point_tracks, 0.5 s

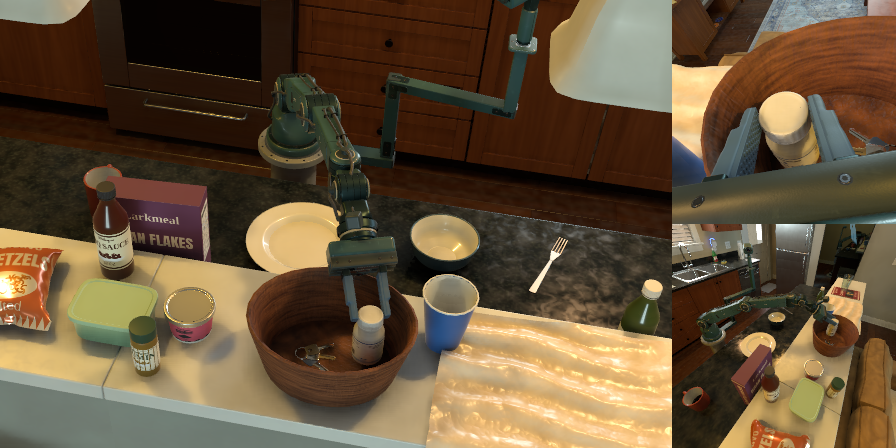R 56 144 1532, 13 93 -34, -98 8 -16, 42. Camera 2308, 5 -75 -66
0: (358.4, 242.2, 1.573)
1: (387.4, 309.1, 1.538)
2: (350.3, 312.8, 1.527)

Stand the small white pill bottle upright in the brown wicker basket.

0: (358.1, 246.1, 1.579)
1: (383.9, 313.3, 1.543)
2: (352.8, 316.4, 1.535)
